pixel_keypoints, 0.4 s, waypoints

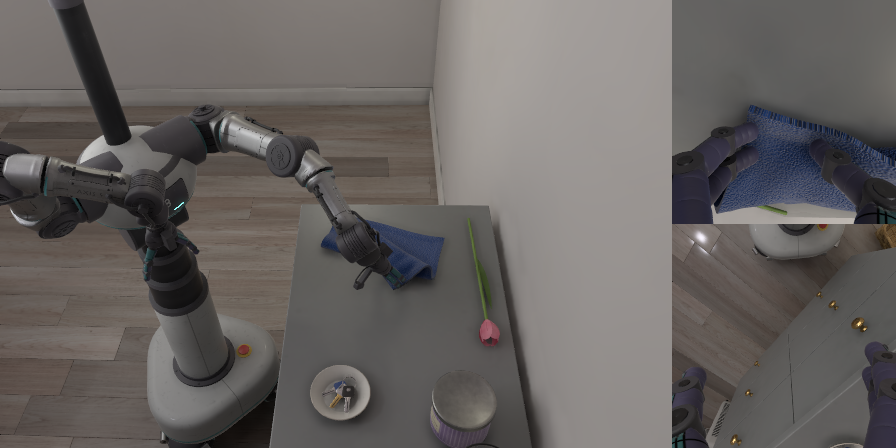R -304 69 1103, 4 69 72, 74 -50 44, 83, tips 0 -50 96, 8 49 97, -8 49 97. L 119 111 1269, 47 44 77, -61 -47 64, 28, tips 0 20 96, 8 -19 97, -8 -19 96. Camera 1009, -4 -69 -72

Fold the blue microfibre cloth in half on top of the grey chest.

R318486500 L531543502549570499561584504t500495500i500505500m500504500
